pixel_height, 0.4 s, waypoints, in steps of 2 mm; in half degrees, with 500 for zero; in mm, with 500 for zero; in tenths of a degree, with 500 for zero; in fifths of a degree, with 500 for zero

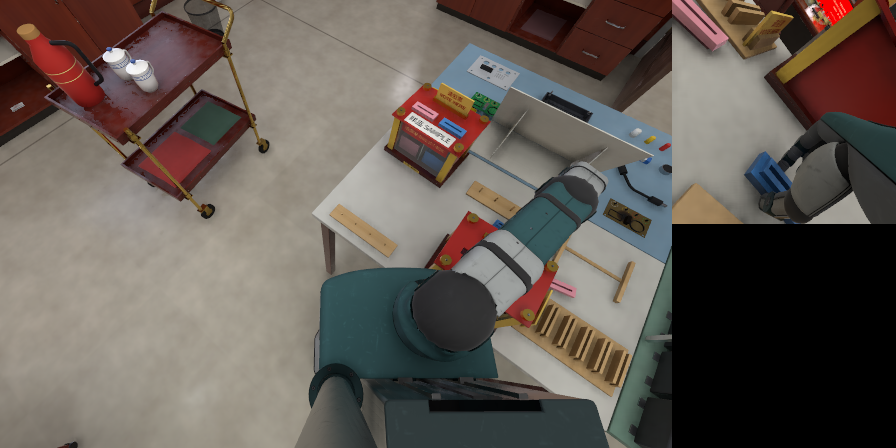R 580 900 371, -14 99 9, -64 -2 -77, 17, tips 14 22 125, 15 63 126, 6 44 70. Base. Head 0 66. Camera 1716, 0 91 41, 100 0 0

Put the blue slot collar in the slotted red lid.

R512229419500499500485t501510498i501492498m500500495 B500500501
